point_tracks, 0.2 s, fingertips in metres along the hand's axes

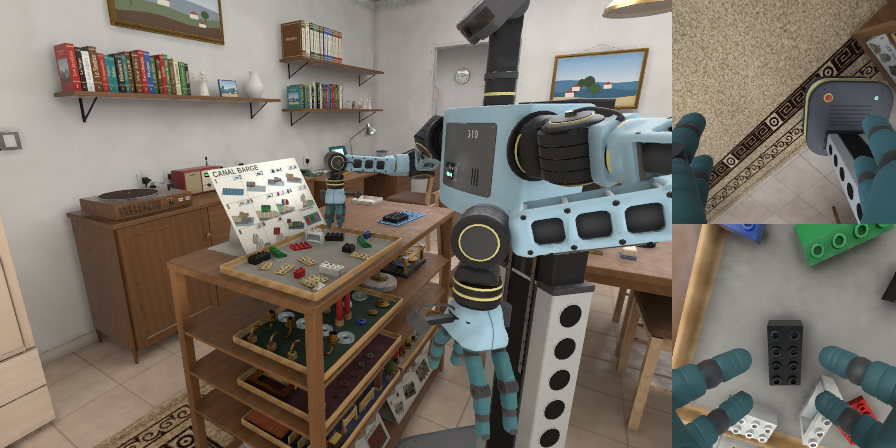R 0 6 1306, 2 96 27, -14 27 -95, 42, tips 19 -28 113, 19 31 115, -19 30 115, -19 -31 115. L 181 225 518, 2 96 27, -20 -26 94, 112, tips 19 66 131, 19 -66 131, -19 -66 131, -19 66 131. Base. Camera 421, -2 -96 -27
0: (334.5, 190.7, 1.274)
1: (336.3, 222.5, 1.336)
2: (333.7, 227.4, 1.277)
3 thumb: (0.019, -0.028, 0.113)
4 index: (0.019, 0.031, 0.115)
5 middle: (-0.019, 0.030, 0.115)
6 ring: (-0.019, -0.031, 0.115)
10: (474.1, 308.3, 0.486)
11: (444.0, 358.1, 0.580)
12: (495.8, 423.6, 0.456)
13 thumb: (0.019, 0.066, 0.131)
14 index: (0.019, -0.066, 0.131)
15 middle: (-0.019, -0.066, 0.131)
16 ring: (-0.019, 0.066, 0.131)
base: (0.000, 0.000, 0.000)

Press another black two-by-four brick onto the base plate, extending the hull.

0: (334.7, 192.5, 1.275)
1: (336.3, 224.3, 1.334)
2: (334.0, 228.8, 1.281)
3 thumb: (0.019, -0.022, 0.110)
4 index: (0.019, 0.022, 0.111)
5 middle: (-0.019, 0.020, 0.111)
6 ring: (-0.019, -0.022, 0.111)
10: (474.2, 308.4, 0.485)
11: (444.1, 358.2, 0.580)
12: (496.0, 423.8, 0.456)
